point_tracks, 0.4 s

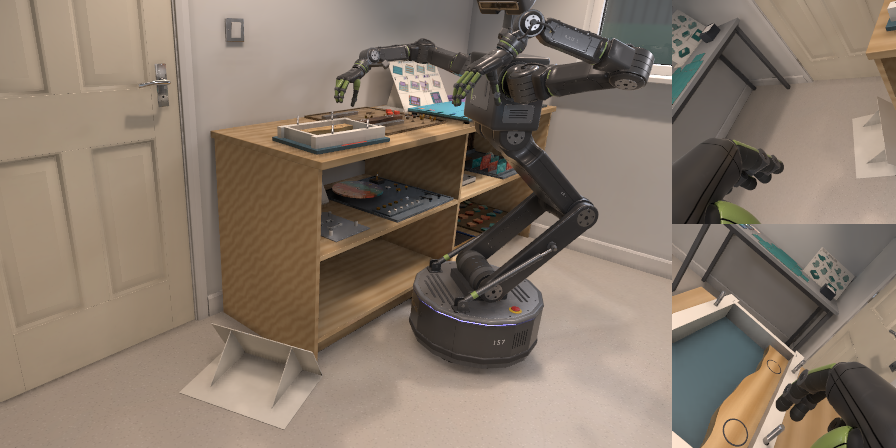R 41 -480 2044, -21 96 17, -62 0 -78, 68, tips 15 6 125, 24 88 126, 6 88 126, -10 40 66, -21 39 59. L 378 -329 1398, -3 93 37, 99 -1 13, 96, tips 15 12 123, 21 -106 124, 4 -106 125, -13 -107 122, -28 -104 102. Base. Camera 1254, 3 -93 -37
0: (351.8, 69.4, 2.024)
1: (352.0, 102.4, 2.078)
2: (338.4, 98.3, 2.010)
3: (0.015, 0.006, 0.125)
4: (0.024, 0.088, 0.126)
5: (0.006, 0.088, 0.126)
6: (-0.010, 0.040, 0.066)
7: (-0.021, 0.039, 0.059)
10: (482.1, 53.1, 1.354)
11: (496.6, 100.4, 1.405)
12: (455.1, 99.8, 1.390)
13: (0.015, 0.012, 0.123)
14: (0.021, -0.106, 0.124)
15: (0.004, -0.106, 0.125)
16: (-0.013, -0.107, 0.122)
17: (-0.028, -0.104, 0.102)
base: (0.000, 0.000, 0.000)

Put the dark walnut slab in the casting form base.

0: (354.9, 69.3, 2.056)
1: (354.9, 101.5, 2.117)
2: (347.2, 99.1, 2.036)
5: (0.006, 0.089, 0.126)
6: (-0.010, 0.041, 0.066)
10: (482.0, 53.2, 1.354)
11: (496.6, 100.5, 1.405)
12: (455.1, 99.8, 1.390)
